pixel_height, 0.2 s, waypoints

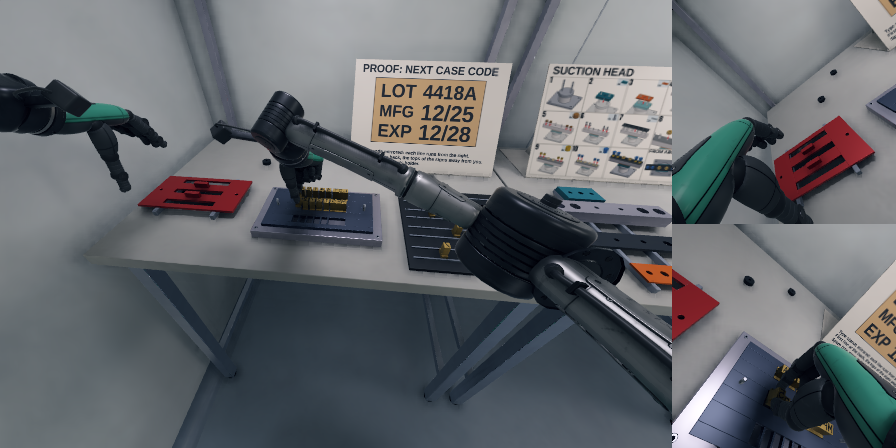R -82 320 456, 0 100 0, 12 0 99, 2, tips 15 34 124, 17 58 125, 7 44 64, -10 42 56, -22 42 51. L -356 222 415, 3 97 24, -10 24 -97, 96, tips 15 12 123, 21 -106 124, 4 -106 125, -13 -107 122, -28 -104 102. Base. Camera 372, 1 67 74, 100 -1 0

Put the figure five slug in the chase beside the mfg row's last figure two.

R297193052500501500499t503514495i502487495m500501499r499501499l500500500 L141161150499500500500 B501500500
